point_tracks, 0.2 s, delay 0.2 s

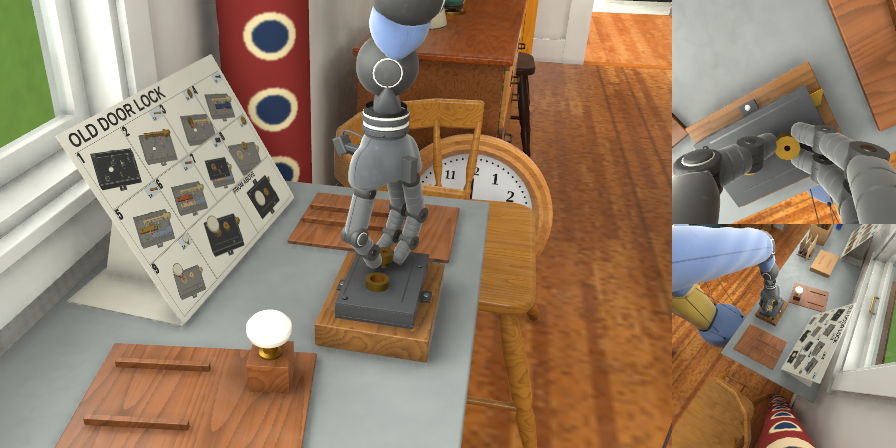R 65 38 969, 1 88 47, 72 -33 61, 13, tips 0 -18 175, 15 17 177, -15 19 177. Base. Camera 580, 0 -88 -47
0: (383.5, 171.6, 0.913)
1: (373.3, 254.4, 0.959)
2: (389.3, 245.9, 0.980)
3: (0.000, -0.018, 0.175)
4: (0.015, 0.017, 0.177)
5: (-0.015, 0.019, 0.177)
base: (0.000, 0.000, 0.000)

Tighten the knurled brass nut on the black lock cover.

0: (382.4, 169.9, 0.916)
1: (372.9, 248.4, 0.972)
2: (387.2, 248.6, 0.971)
3: (0.000, 0.005, 0.164)
4: (0.015, 0.000, 0.171)
5: (-0.015, -0.001, 0.169)
